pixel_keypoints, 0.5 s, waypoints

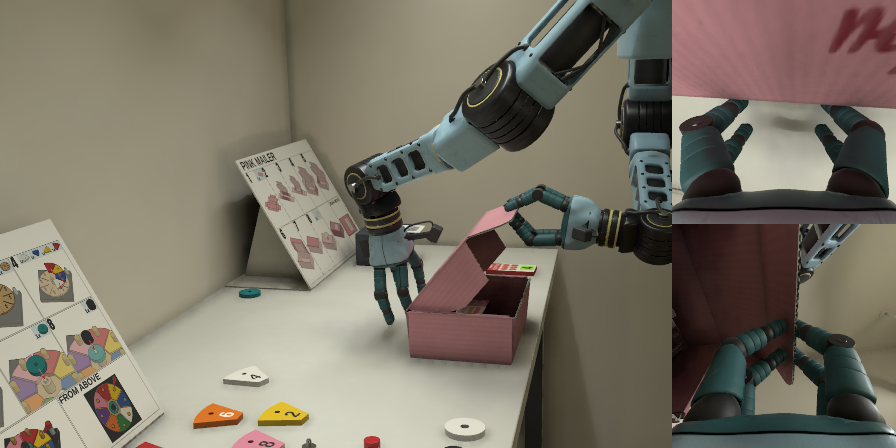R 285 -18 1337, -94 -17 30, 10 -97 -24, 0, tips 19 -5 129, 19 11 131, -19 12 131, -19 -4 129. L 117 130 1387, 27 92 29, -29 36 -89, 75, tips 18 46 131, 19 -45 131, -19 -45 131, -19 45 131. Base. Camera 1263, -4 -98 -20

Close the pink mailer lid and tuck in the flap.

R745541509669525508672509508t500503500i500486493m500487494r500506498 L550517500562635498574596502t501500499i500500500m500500500r500501500 B500500500
